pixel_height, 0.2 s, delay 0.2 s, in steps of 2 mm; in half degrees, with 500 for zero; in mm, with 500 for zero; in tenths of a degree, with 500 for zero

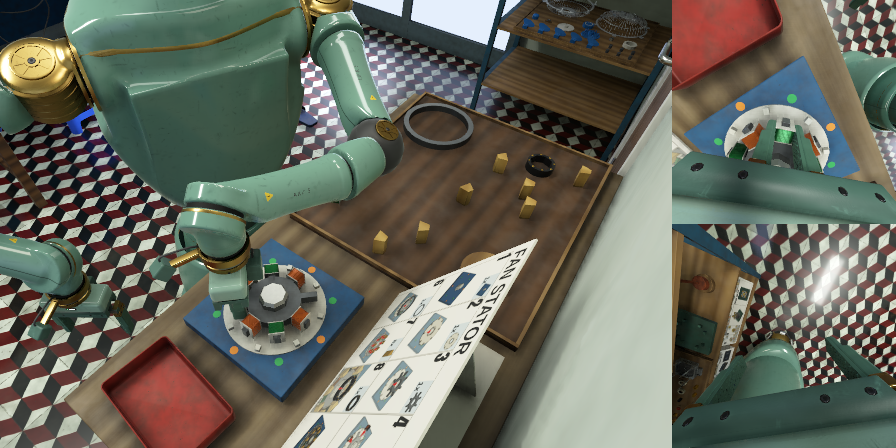R -468 827 445, 0 100 0, -100 0 2, 110. L -144 621 375, 0 100 -1, -15 1 99, 23. Base. Camera 1491, 1 75 66, 100 -1 0

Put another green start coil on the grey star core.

R098325332 L239303434500500500515 B500500500
